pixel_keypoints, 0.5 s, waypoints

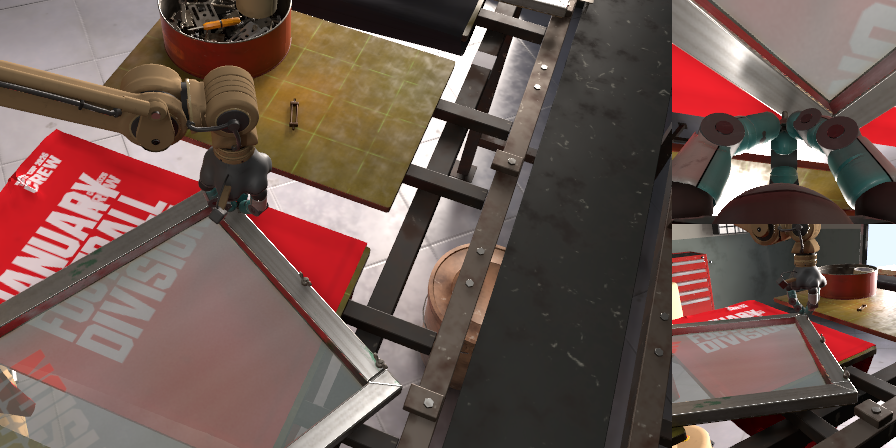R -153 -38 1170, -6 58 82, -77 -55 33, 6, tips 0 -15 116, 12 7 118, -10 6 117. Camera 1001, 6 -58 -81

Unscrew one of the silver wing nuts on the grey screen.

R398388501408463505396462496t499502498i501499500m504494495
